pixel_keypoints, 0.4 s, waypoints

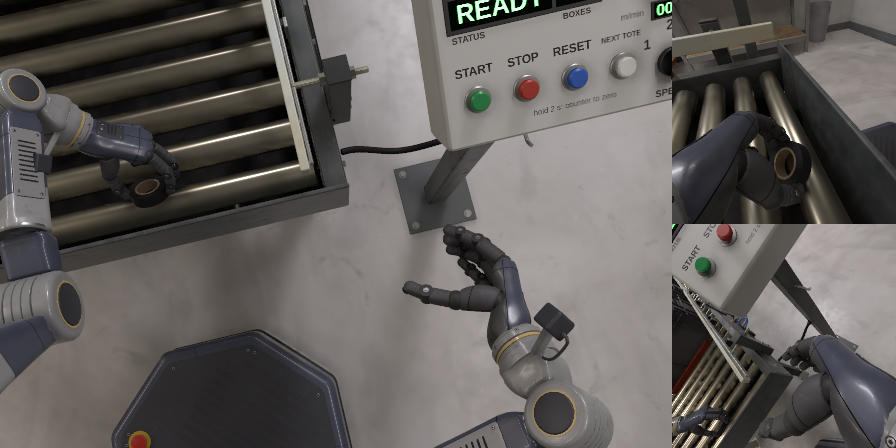R 120 45 771, -82 -32 47, 56 -61 56, 86, tips 15 -4 124, 21 97 126, 4 97 125, -12 98 122, -28 98 106. L -306 -58 1029, 13 62 77, -97 23 -2, 54, tips 16 -12 124, 24 -81 125, 7 -81 125, -10 -40 60, -21 -40 55. Camera 1107, -1 -15 -99

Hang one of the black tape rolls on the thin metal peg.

R692609501576599499617512502t500500500i500500500m500499500r500500500l500500500 L280362489292450490329438490t501479497i499510499m500512498r500499497l500499497
